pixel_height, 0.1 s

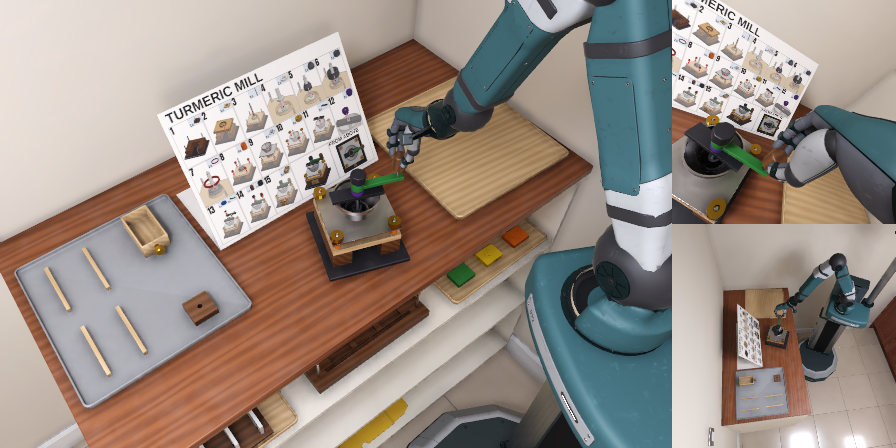R 112 823 810, -16 99 -4, -30 -1 95, 18, tips 16 31 124, 25 63 125, 6 64 125. Base. Camera 1029, -1 78 62, 100 1 0

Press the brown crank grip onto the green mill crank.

R400155205500500500485t501511497i499495498m500495499 B500500500
